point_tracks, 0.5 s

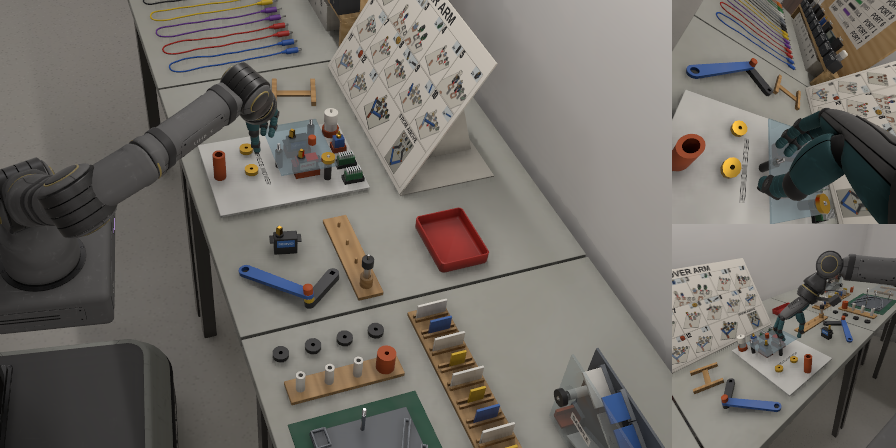R -133 -152 1619, -4 71 70, 28 -67 69, 36, tips 13 15 105, 18 63 105, 3 63 105. Camera 1134, 4 -71 -71
0: (259.5, 83.2, 1.534)
1: (255.5, 147.6, 1.600)
2: (266.0, 128.7, 1.638)
3: (0.013, 0.015, 0.105)
4: (0.018, 0.063, 0.105)
5: (0.003, 0.063, 0.105)

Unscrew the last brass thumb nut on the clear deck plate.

0: (272.9, 85.3, 1.533)
1: (262.8, 147.2, 1.603)
2: (284.9, 132.6, 1.634)
